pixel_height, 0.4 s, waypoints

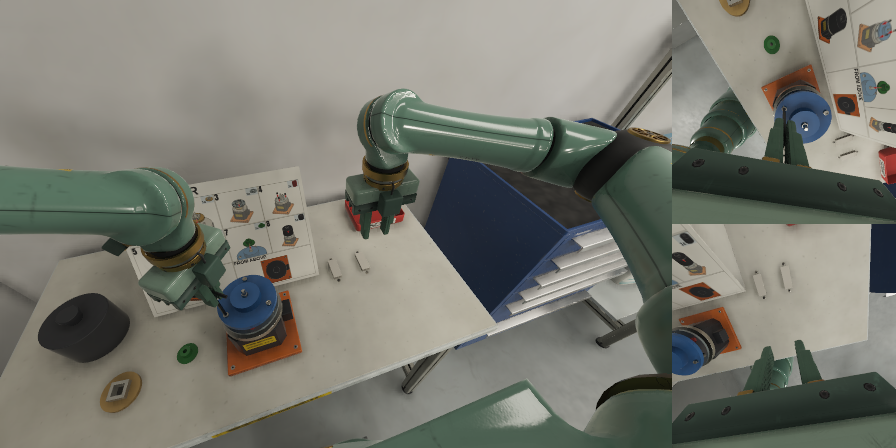R 75 369 342, 0 100 0, 96 0 29, 30. L -206 399 217, 0 100 1, 32 -1 95, 4. Base. Camera 629, 0 72 69, 100 0 0

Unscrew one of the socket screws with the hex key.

R374228260 L211294235499574501496 B500500500
